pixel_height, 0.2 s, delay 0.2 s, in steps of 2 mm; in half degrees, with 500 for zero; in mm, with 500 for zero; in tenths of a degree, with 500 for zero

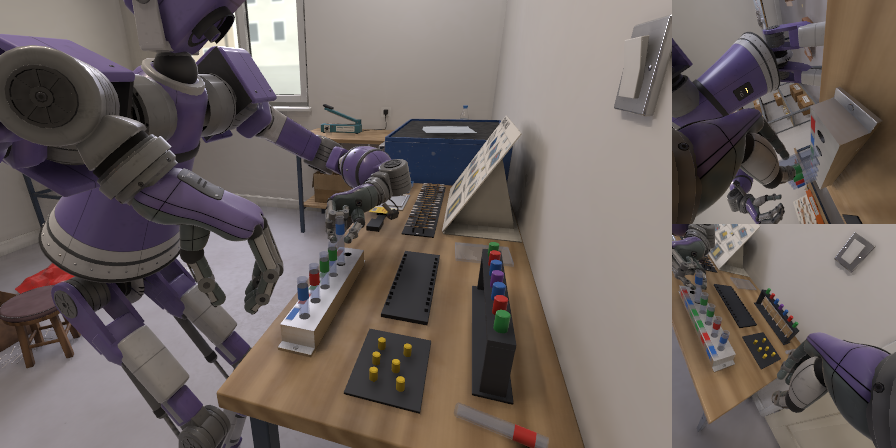R -110 206 332, 0 100 0, 98 0 19, 19, tips 15 30 125, 21 64 125, 4 64 125, -12 64 122. L 3 297 671, -15 32 -94, 99 -1 -16, 5, tips 15 -32 124, 16 -59 126, 7 -44 64, -10 -43 57. Base. Camera 1190, -1 37 93, 100 2 0

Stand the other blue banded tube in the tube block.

R234290492500500500501t500500500i500500500m500500500r500500500 L340239444500500500495t501494498i501507498m500500500r500500500
